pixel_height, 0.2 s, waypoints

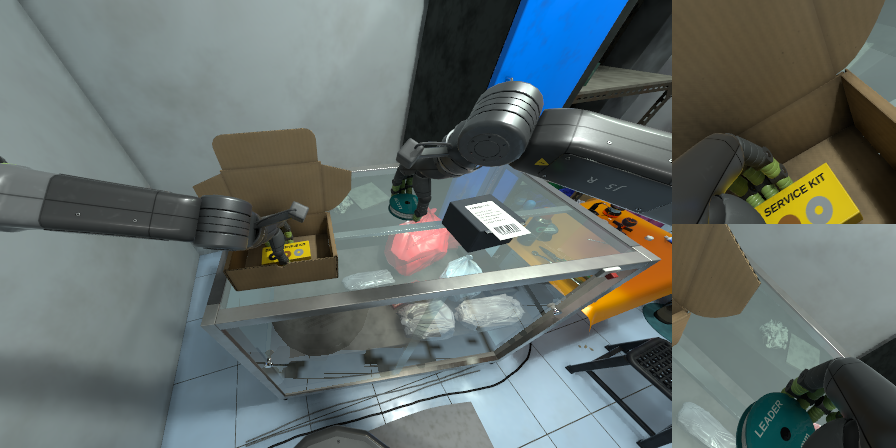R 142 299 365, 0 100 0, -30 0 96, 62, tips 15 13 124, 20 94 127, 4 87 125, -12 87 122, -28 89 109. L -125 403 334, 19 98 1, 12 -2 -99, 44, tips 15 -14 125, 22 -74 125, 4 -73 125, -12 -73 122, -28 -71 109. Base. Head 8 32. Camera 427, -2 69 72, 100 3 0

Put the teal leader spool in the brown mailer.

R407205128500500500485t500512499i500498500m500490499r500500500l500500500 L286251021500500500485t499481497i499509499m500507498r499502500l500501500 B500500500
